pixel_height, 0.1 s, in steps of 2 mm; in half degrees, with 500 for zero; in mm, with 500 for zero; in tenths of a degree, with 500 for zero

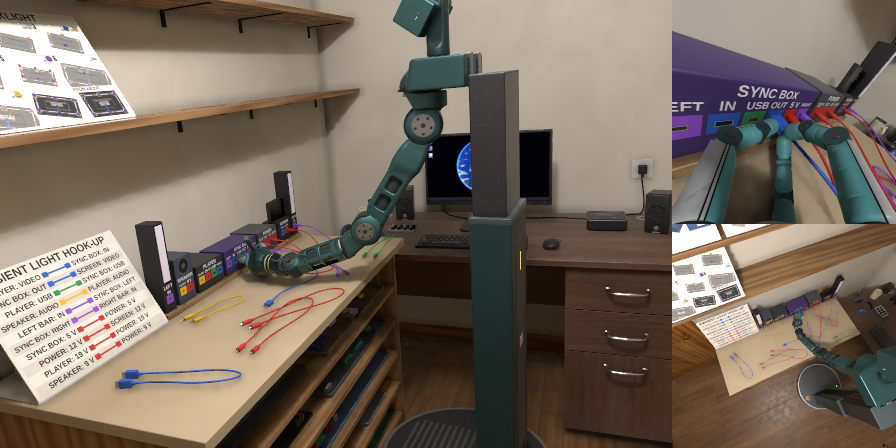R -340 552 1830, -41 9 91, 91 9 40, 7, tips 0 -17 153, 8 5 147, -8 4 147. Base. Camera 1426, -2 25 97, 100 9 0

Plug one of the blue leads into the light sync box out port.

R250255437500500500525t500494499i515509507m485509507
